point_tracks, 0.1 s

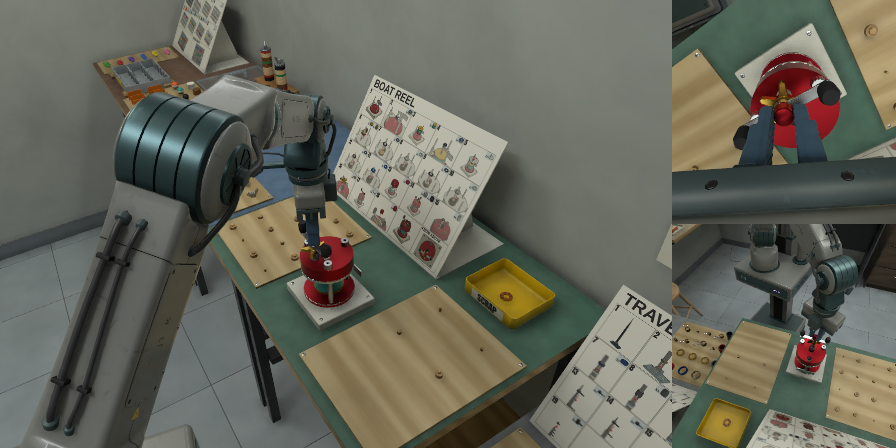R -40 18 915, 5 80 60, -8 -60 80, 17. Camera 731, -5 -79 -61
0: (307.1, 175.7, 0.843)
1: (313.0, 239.8, 0.900)
2: (312.1, 227.1, 0.930)

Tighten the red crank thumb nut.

0: (307.0, 175.7, 0.843)
1: (312.5, 236.9, 0.907)
2: (312.4, 229.9, 0.923)
